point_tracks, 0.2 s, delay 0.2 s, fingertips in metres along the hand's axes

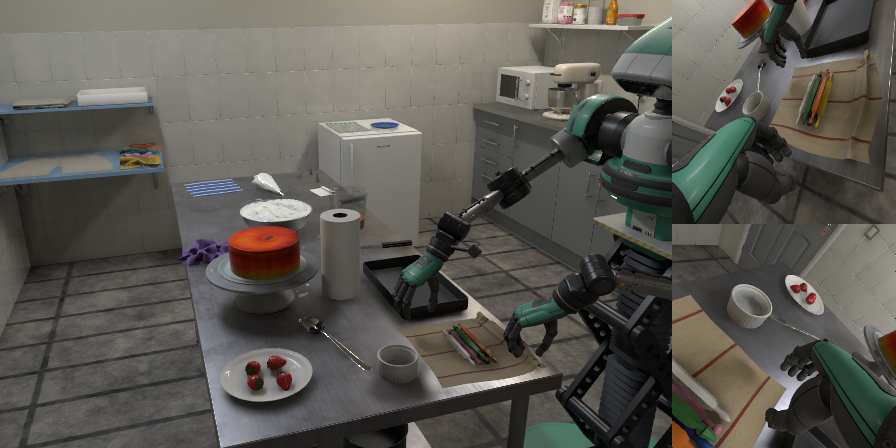R 205 211 1440, 1 94 33, -88 17 -44, 55, tips 15 14 124, 21 85 125, 4 84 125, -12 83 122, -28 79 109. L 403 258 1216, 2 94 34, 89 14 -43, 22, tips 16 -30 123, 21 -66 125, 4 -67 125, -13 -68 122, -28 -70 109. Base. Camera 1594, -1 -94 -34
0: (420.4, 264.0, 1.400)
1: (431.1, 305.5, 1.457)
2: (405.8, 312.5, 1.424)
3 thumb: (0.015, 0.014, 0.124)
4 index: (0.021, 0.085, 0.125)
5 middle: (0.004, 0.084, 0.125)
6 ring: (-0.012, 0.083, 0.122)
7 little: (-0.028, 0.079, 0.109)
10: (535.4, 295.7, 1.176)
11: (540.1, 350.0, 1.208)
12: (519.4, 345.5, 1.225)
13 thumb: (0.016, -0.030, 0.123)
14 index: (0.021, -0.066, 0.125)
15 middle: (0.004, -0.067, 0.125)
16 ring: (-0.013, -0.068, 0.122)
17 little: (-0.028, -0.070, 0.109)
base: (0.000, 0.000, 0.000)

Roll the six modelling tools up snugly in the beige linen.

0: (418.2, 266.2, 1.400)
1: (424.9, 308.7, 1.452)
2: (407.6, 313.5, 1.429)
3 thumb: (0.015, 0.026, 0.123)
4 index: (0.021, 0.071, 0.125)
5 middle: (0.004, 0.071, 0.125)
6 ring: (-0.012, 0.071, 0.122)
7 little: (-0.028, 0.073, 0.109)
10: (499.8, 297.0, 1.191)
11: (506.5, 349.8, 1.226)
12: (483.6, 347.4, 1.236)
13 thumb: (0.015, -0.026, 0.124)
14 index: (0.021, -0.067, 0.125)
17 little: (-0.027, -0.070, 0.109)
